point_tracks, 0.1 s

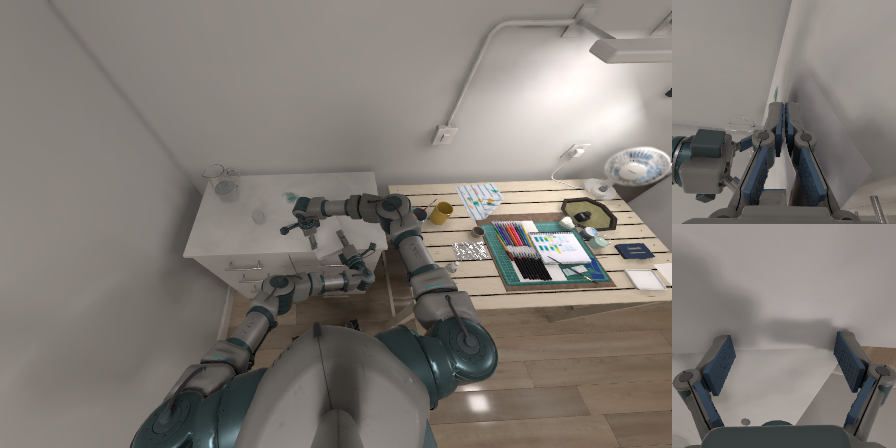R -111 62 970, 0 53 85, 39 78 -49, 90. L 18 43 945, -38 -73 57, 20 54 82, 1. Base. Head -15 58. Camera 1700, 0 -53 -85
0: (306.2, 222.6, 0.868)
1: (305.3, 227.2, 0.997)
2: (313.7, 247.8, 0.943)
10: (351.3, 256.3, 0.877)
11: (339.7, 234.4, 0.954)
12: (338.8, 231.9, 0.936)
base: (0.000, 0.000, 0.000)
head: (-0.262, 1.011)

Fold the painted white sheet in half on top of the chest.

0: (306.4, 223.0, 0.870)
1: (305.4, 227.6, 0.999)
2: (313.8, 248.1, 0.945)
10: (351.3, 256.2, 0.877)
11: (339.8, 234.4, 0.954)
12: (338.9, 231.9, 0.937)
head: (-0.259, 1.012)
